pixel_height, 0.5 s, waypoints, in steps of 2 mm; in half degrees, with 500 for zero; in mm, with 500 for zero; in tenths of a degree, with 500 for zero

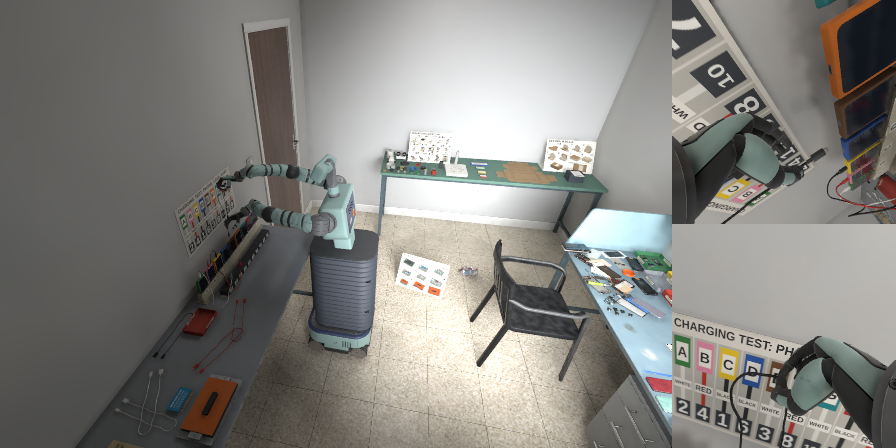R -660 872 1658, -46 75 -48, -88 -33 34, 0, tips 15 34 91, 16 44 92, 5 38 54. L -654 1126 1668, -18 31 -93, 98 0 -18, 28, tips 13 -19 104, 18 -59 105, 4 -60 105. Base. Camera 2147, -1 55 83, 100 1 0

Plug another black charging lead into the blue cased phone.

R220190638t501503498i501497499m500500500 L228233494500495500501t500501500i500499500m500499500 B500500500
